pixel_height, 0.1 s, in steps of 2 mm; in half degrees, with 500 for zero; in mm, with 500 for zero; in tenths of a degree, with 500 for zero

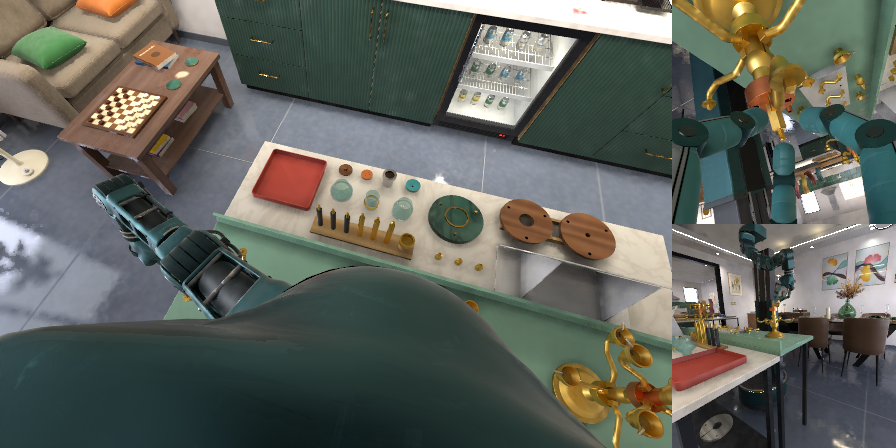R -334 688 235, 61 76 -23, 78 -54 30, 27, tips 0 -23 152, 20 11 153, -18 10 154. Base. Camera 1719, 0 89 46, 100 0 0

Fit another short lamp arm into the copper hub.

R197264523501502501497t500502500i498499500m500500499 B500500500
